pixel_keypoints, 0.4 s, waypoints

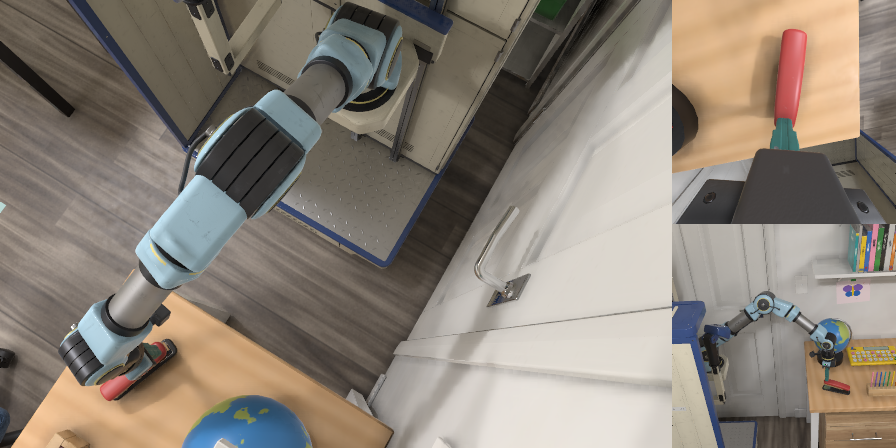R -328 230 982, 0 22 97, -65 -74 17, 0. Camera 1818, 0 -22 -97

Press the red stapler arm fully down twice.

R283690443317703448304676452
